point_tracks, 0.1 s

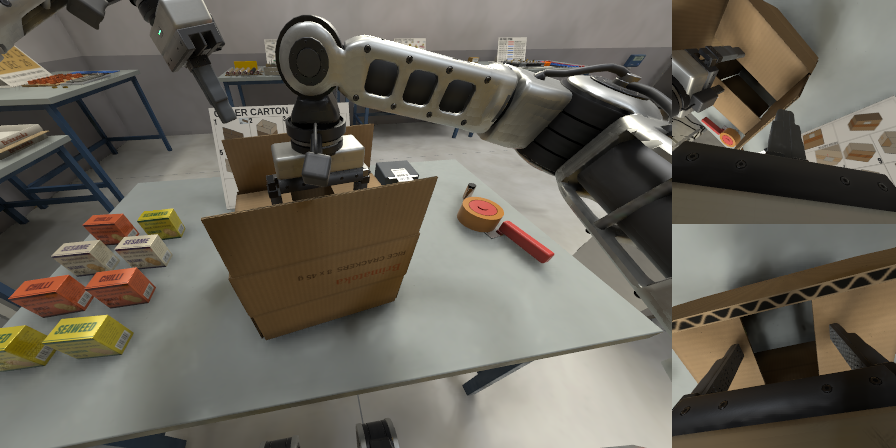R -23 -9 360, 0 74 67, -96 20 -21, 110. L -173 -174 353, 30 77 56, -68 -23 70, 0. Base. Head -8 42. Camera 452, 0 -74 -67
0: (316.4, 144.7, 0.279)
1: (358.3, 210.1, 0.374)
2: (279.9, 225.6, 0.346)
10: (170.7, 14.3, 0.286)
11: (223.0, 113.4, 0.360)
12: (227.2, 112.0, 0.346)
base: (0.000, 0.000, 0.000)
head: (-0.139, 0.732)

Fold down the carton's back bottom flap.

0: (317.3, 145.9, 0.281)
1: (358.9, 210.9, 0.375)
2: (280.7, 226.3, 0.347)
10: (188.0, 20.8, 0.300)
11: (232.1, 113.6, 0.385)
12: (233.5, 115.6, 0.371)
